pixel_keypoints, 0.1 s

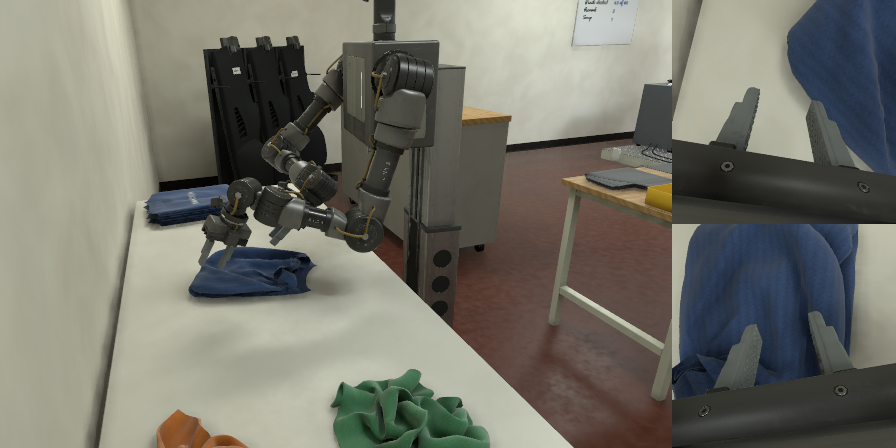R -182 40 1391, -68 72 15, -18 -35 92, 45. L -322 99 1226, -46 85 26, 74 21 63, 45. Base. Camera 1446, -2 -93 -36

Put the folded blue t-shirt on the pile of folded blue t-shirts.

R465475500 L387490507383553504360545514 B500500500
